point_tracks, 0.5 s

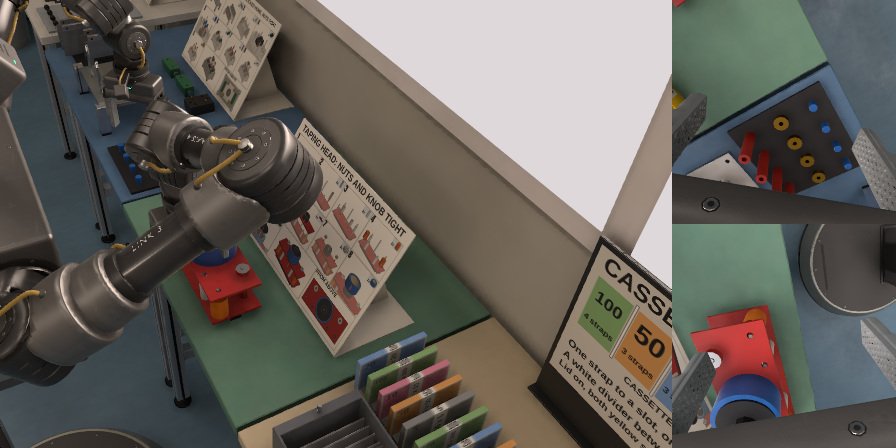R -250 64 1157, -6 75 66, -85 31 -42, 110. L -426 -215 1456, -6 74 67, -97 -21 15, 110. Camera 1064, 6 -75 -66
0: (184.4, 207.0, 1.078)
1: (225.2, 247.8, 1.185)
2: (154.3, 272.4, 1.130)
10: (131.5, 75.2, 1.376)
11: (111.9, 118.8, 1.465)
12: (167.1, 130.0, 1.446)

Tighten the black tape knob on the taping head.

done
